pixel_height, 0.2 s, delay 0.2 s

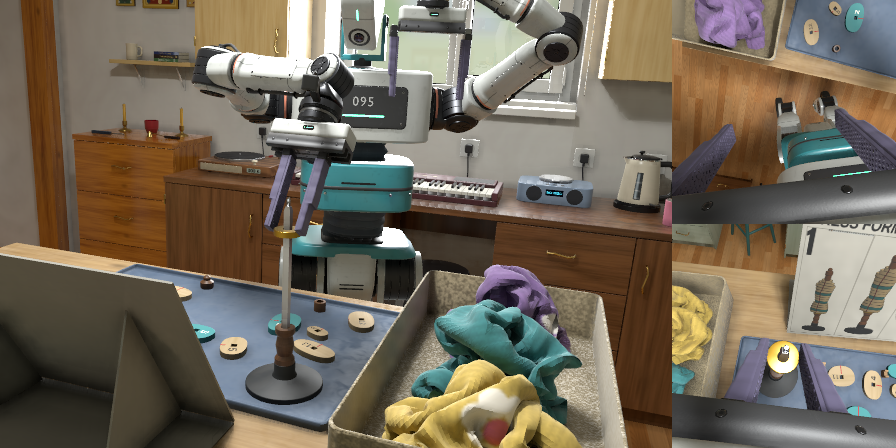R -63 242 913, -22 82 -53, -93 0 38, 38. L 188 59 1330, 0 100 0, -100 0 -2, 128. Base. Camera 514, 1 25 97, 100 -4 0

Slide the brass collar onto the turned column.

R286257218500500500495 L425091455 B500500500
